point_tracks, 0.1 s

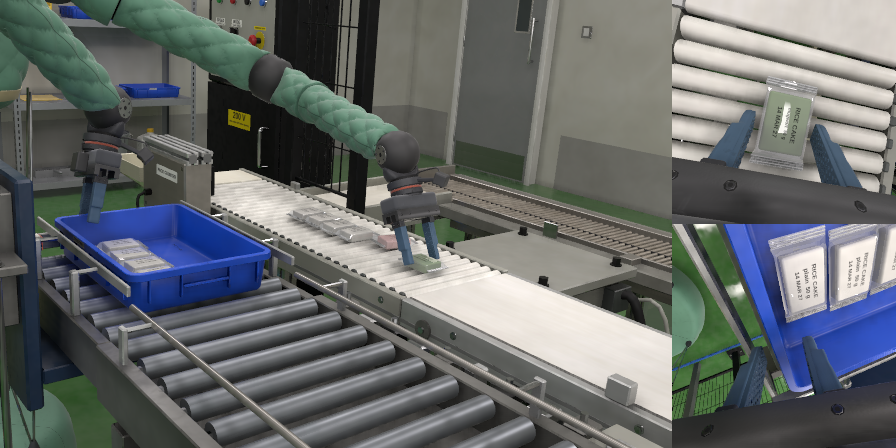R -457 -14 1411, -14 99 -9, 60 1 -80, 39. L 165 63 1477, 21 97 -10, -79 10 -60, 58. Camera 481, 6 -96 -28
0: (99.0, 152.2, 1.422)
1: (82.8, 215.5, 1.434)
2: (93.7, 215.7, 1.388)
10: (406.5, 195.4, 1.489)
11: (405.1, 258.1, 1.453)
12: (434.4, 252.8, 1.501)

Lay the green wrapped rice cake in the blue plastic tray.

0: (98.8, 153.4, 1.423)
1: (85.2, 216.7, 1.423)
2: (90.4, 216.8, 1.401)
10: (405.6, 196.0, 1.490)
11: (410.9, 257.4, 1.463)
12: (428.2, 254.2, 1.491)
